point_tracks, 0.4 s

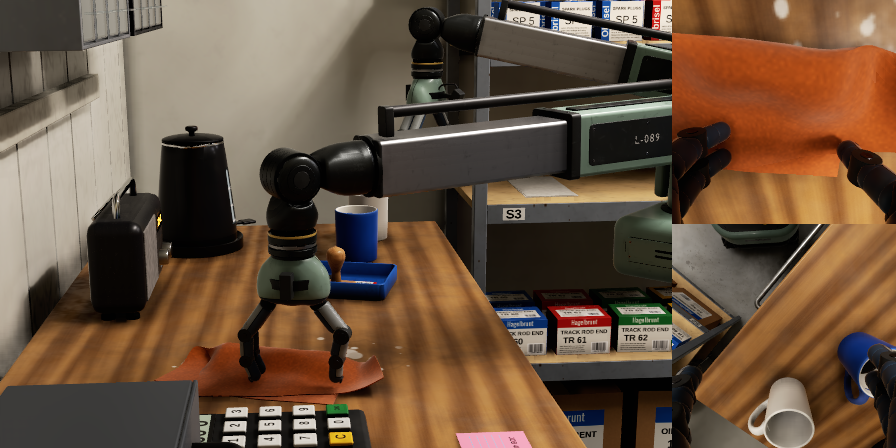R 171 -128 1908, 1 97 22, -67 18 -72, 126, tips 0 -75 146, 12 74 147, -12 74 147. L -50 180 1261, 1 97 22, 98 3 -19, 84, tips 0 51 146, 12 -50 147, -12 -50 147. Camera 1365, -1 -97 -22
0: (426.0, 91.2, 1.881)
1: (448.5, 150.2, 1.960)
2: (401.6, 160.1, 1.855)
3: (0.000, -0.075, 0.146)
4: (0.012, 0.074, 0.147)
5: (-0.012, 0.074, 0.147)
10: (292.3, 274.8, 1.234)
11: (335.5, 369.7, 1.251)
12: (254.5, 364.9, 1.271)
13: (0.000, 0.051, 0.146)
14: (0.012, -0.050, 0.147)
15: (-0.012, -0.050, 0.147)

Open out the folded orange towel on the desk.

0: (426.1, 91.3, 1.881)
1: (448.5, 150.3, 1.960)
2: (401.6, 160.1, 1.855)
10: (292.2, 279.5, 1.236)
11: (335.5, 374.3, 1.253)
12: (254.1, 369.4, 1.273)
